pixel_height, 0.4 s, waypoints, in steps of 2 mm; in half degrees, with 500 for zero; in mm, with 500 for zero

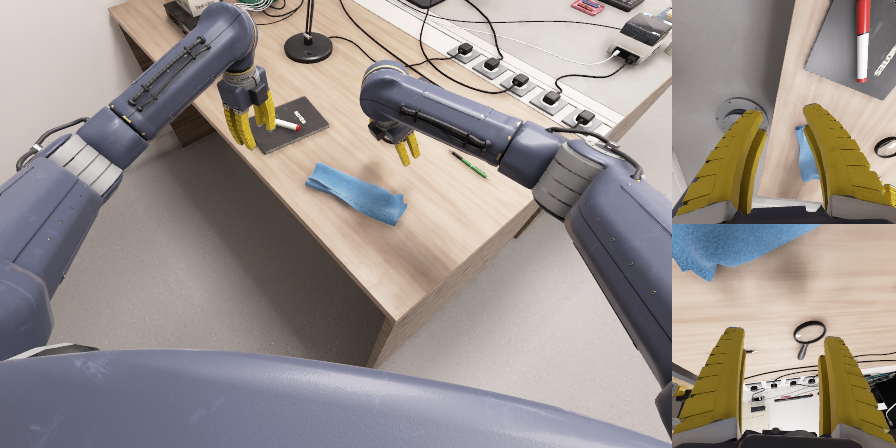R 144 621 625, 23 90 38, -60 -18 78, 93. L -185 579 607, 0 100 0, 53 0 85, 50. Camera 1470, 0 85 53, 100 0 0

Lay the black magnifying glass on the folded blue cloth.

R394129415512443479510 L254132446500500500499
